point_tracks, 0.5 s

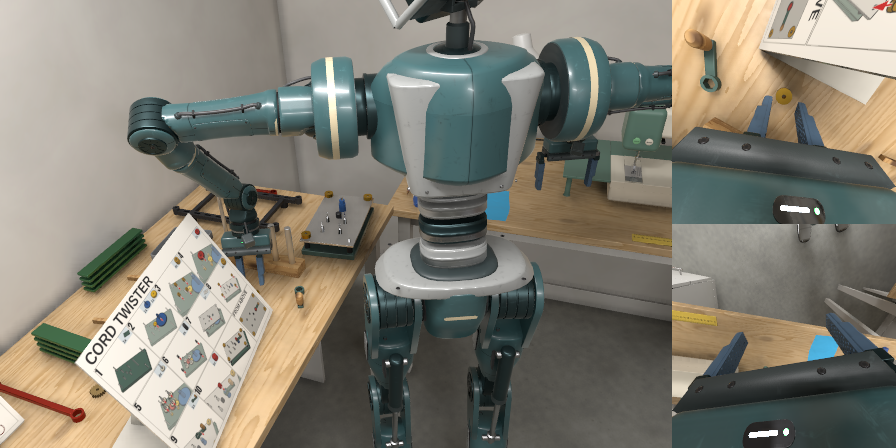R 557 -102 1360, 7 83 55, -100 8 2, 110. L -199 134 1323, 8 94 34, -100 8 2, 33. Base. Camera 869, -7 -83 -55
0: (570.1, 136.6, 1.294)
1: (588.8, 179.5, 1.359)
2: (535.6, 183.6, 1.361)
10: (244.8, 232.2, 1.283)
11: (240.5, 279.9, 1.324)
12: (262.5, 278.3, 1.323)
base: (0.000, 0.000, 0.000)

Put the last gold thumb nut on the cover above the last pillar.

0: (570.1, 136.6, 1.294)
1: (588.8, 179.5, 1.359)
2: (535.6, 183.5, 1.361)
10: (245.5, 234.9, 1.285)
11: (241.1, 282.5, 1.326)
12: (263.1, 280.9, 1.325)
